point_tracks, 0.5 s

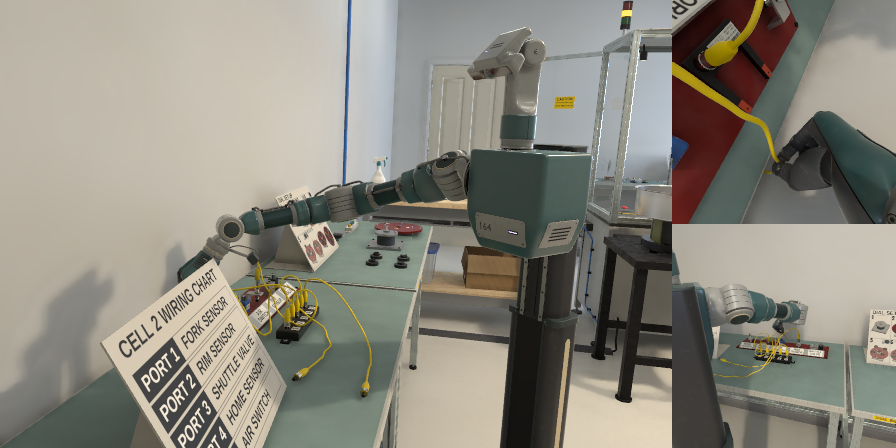R -385 206 1456, -36 77 53, -44 37 -82, 0, tips 16 41 124, 17 51 126, 7 45 63, -10 43 56, -22 42 51. Base. Camera 535, 3 -98 -18
0: (201.8, 267.5, 1.392)
1: (194.2, 297.9, 1.464)
2: (189.3, 301.5, 1.448)
3: (0.016, 0.041, 0.124)
4: (0.017, 0.051, 0.126)
5: (0.007, 0.045, 0.063)
6: (-0.010, 0.043, 0.056)
7: (-0.022, 0.042, 0.051)
base: (0.000, 0.000, 0.000)

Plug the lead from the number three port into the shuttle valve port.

0: (202.7, 258.5, 1.388)
1: (195.0, 289.5, 1.460)
2: (190.2, 293.0, 1.444)
3: (0.021, 0.079, 0.102)
4: (0.025, 0.012, 0.101)
6: (-0.010, 0.044, 0.056)
7: (-0.021, 0.041, 0.051)
